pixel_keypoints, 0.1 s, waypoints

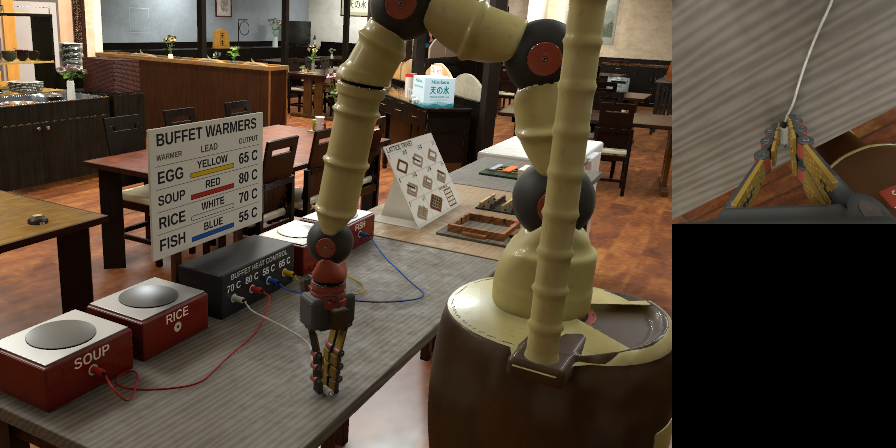R -22 295 1305, -4 96 29, 85 -12 52, 12. Base. Camera 674, 4 -96 -28

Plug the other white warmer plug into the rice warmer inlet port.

R490645499482734501492731497 B500501500
